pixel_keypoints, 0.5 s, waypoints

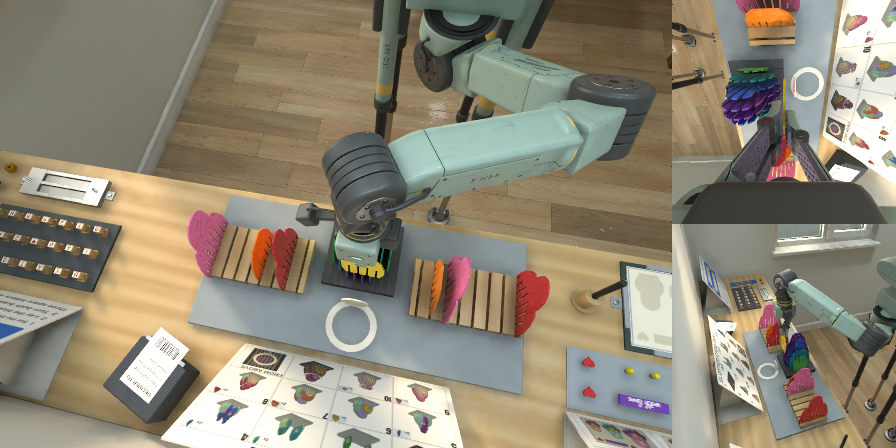R 41 49 612, 6 38 92, -23 90 -36, 3. Camera 1650, -6 -38 -92

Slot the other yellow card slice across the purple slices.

R519497566522531553519546556
